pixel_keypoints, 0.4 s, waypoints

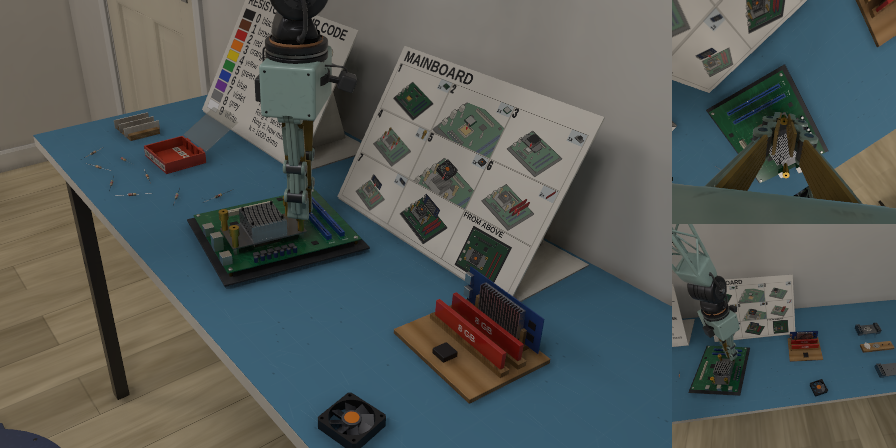R -58 -35 1121, -1 86 50, -20 49 -85, 13. Camera 632, 0 -86 -51

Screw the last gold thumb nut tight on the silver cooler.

R462362499468463493459469507
